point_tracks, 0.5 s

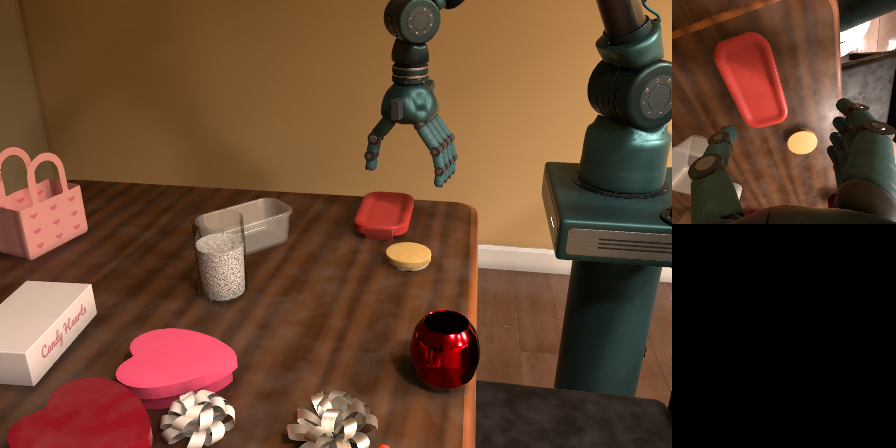R 125 -101 1149, 2 91 41, 90 16 -40, 118, tips 0 -69 145, 35 67 147, 12 67 147, -12 67 147, -35 67 147. Camera 508, -2 -91 -41
0: (408.6, 96.8, 1.100)
1: (370.3, 160.2, 1.176)
2: (445.2, 170.0, 1.122)
3: (0.000, -0.069, 0.145)
4: (0.035, 0.067, 0.147)
5: (0.012, 0.067, 0.147)
6: (-0.012, 0.067, 0.147)
7: (-0.035, 0.067, 0.147)

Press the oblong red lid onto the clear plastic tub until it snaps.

0: (385.5, 112.8, 1.163)
1: (347.6, 174.7, 1.225)
2: (422.2, 178.9, 1.199)
3: (0.000, -0.069, 0.144)
4: (0.035, 0.066, 0.147)
5: (0.012, 0.066, 0.147)
6: (-0.012, 0.066, 0.147)
7: (-0.035, 0.066, 0.147)
